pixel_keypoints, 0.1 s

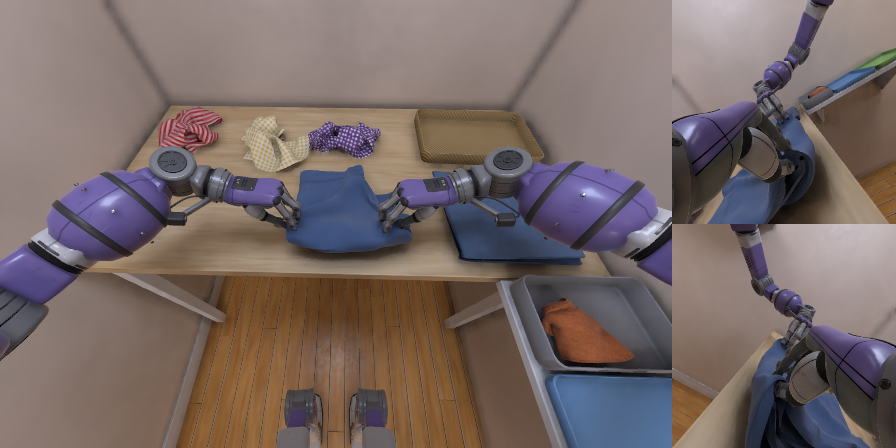R 111 2 500, -50 55 67, -87 -27 -42, 1, tips 16 37 123, 25 53 125, 5 51 124, -10 43 56. L -95 0 501, 50 55 67, -87 27 42, 1, tips 14 -35 124, 23 -51 125, 4 -51 125, -10 -43 56. Base. Head 0 57. Camera 1313, 0 -54 -84

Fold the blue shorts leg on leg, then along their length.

R593462505552519497548516502t502520492i497489495m500492495r500499501 L411460503450517494456514499t503477491i498511495m501510494r500501500 B500500500
